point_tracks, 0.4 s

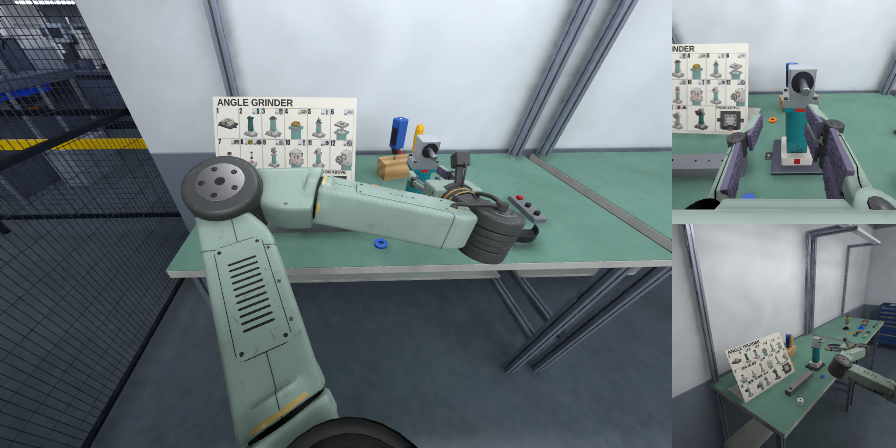R 208 -108 560, -3 -49 87, 100 0 3, 54. Base. Head 9 39. Camera 482, 0 -78 -63
0: (448.2, 196.4, 0.456)
1: (409.6, 175.9, 0.559)
2: (441.5, 176.0, 0.562)
base: (0.000, 0.000, 0.000)
head: (0.149, 0.679)

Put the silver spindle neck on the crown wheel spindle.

0: (405.4, 198.4, 0.450)
1: (372.3, 197.0, 0.567)
2: (403.7, 197.4, 0.571)
